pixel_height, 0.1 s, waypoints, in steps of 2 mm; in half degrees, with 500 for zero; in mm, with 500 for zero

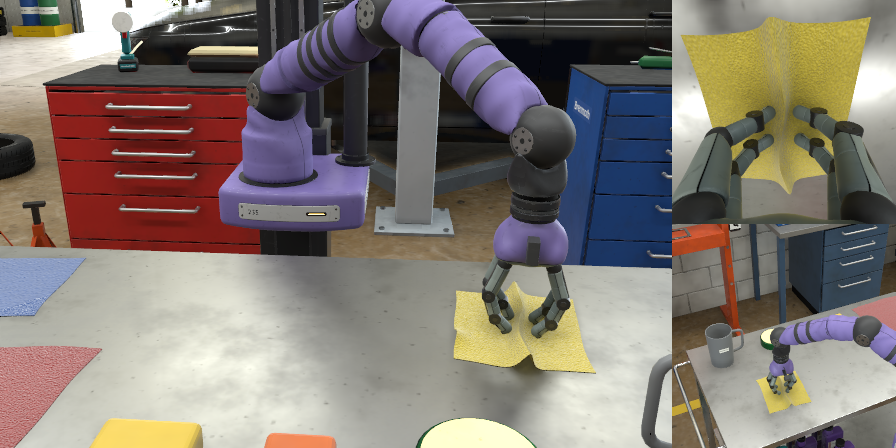R 251 440 774, 0 100 0, 98 0 -22, 18, tips 18 -16 147, 18 18 147, -18 19 147, -18 -21 147. Camera 1305, 0 36 93, 100 0 0

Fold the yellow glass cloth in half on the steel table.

R520320431501500500492t500505500i500495500m500495500r500505500
